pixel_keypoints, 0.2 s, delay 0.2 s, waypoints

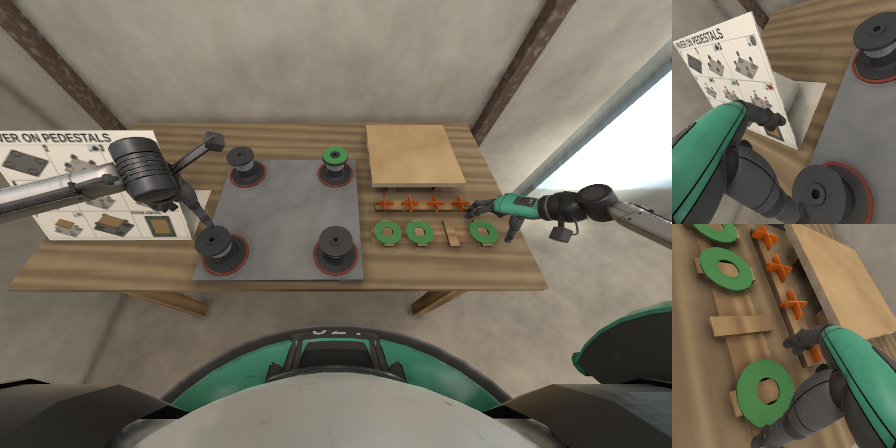R 438 7 644, 0 53 85, -71 -61 37, 96, tips 15 -12 123, 23 106 124, 6 107 125, -10 40 66, -21 39 60. L -312 -33 491, 0 52 85, 77 55 -33, 96, tips 15 12 123, 24 -104 125, 6 -106 125, -10 -40 66, -22 -40 59. Base. Head 0 55. Camera 576, 0 -52 -85

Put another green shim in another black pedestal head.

R674471533664524531630490525t500500500i500500500m500500500r500500500l500500500 L321416501373497500344456500t500499500i500499500m500499500r500500500l500500500 B500500500
